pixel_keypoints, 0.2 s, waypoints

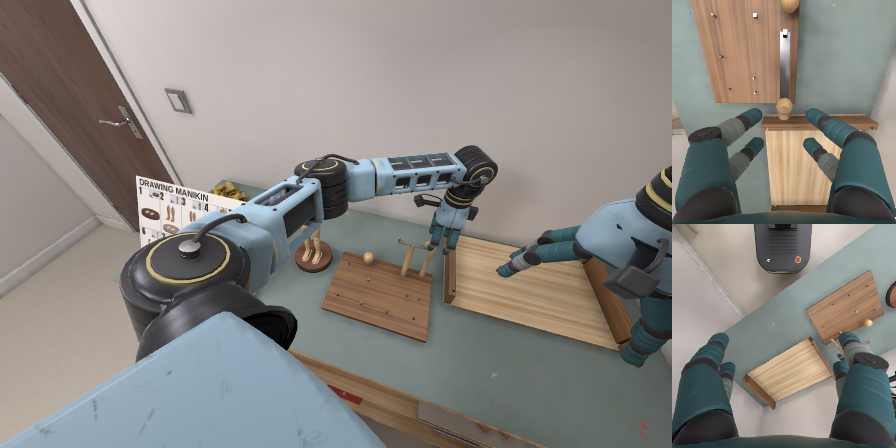R 276 87 298, 0 70 72, -62 -56 55, 112, tips 19 -66 131, 19 66 131, -19 66 131, -19 -66 131. L 271 41 660, -1 70 72, 33 -68 66, 44, tips 19 30 131, 19 -30 131, -19 -31 131, -19 31 131. Base. Head 52 46. Camera 710, 0 -70 -72

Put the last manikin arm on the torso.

R824504501 L613482531599517526598543528t500499500i500500500m500499500r500500500 B500500500 E500500
